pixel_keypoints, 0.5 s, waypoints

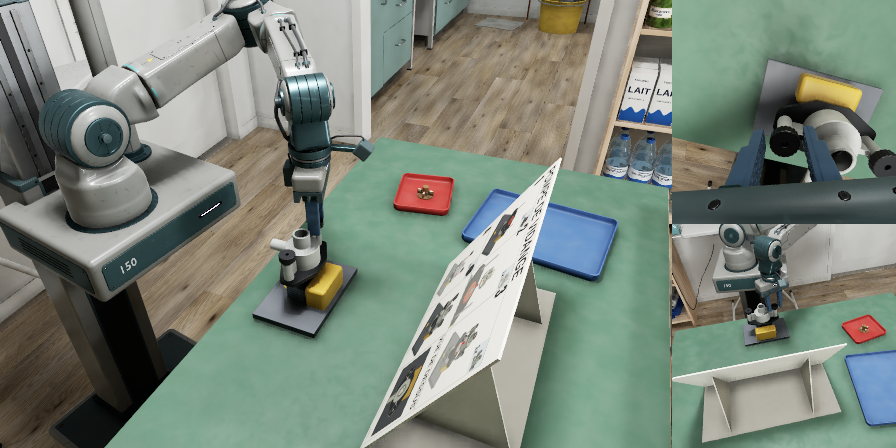R -35 -6 935, 4 81 59, -10 59 -80, 35. Camera 674, -4 -81 -59

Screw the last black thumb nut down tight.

R474403500480489485478499515
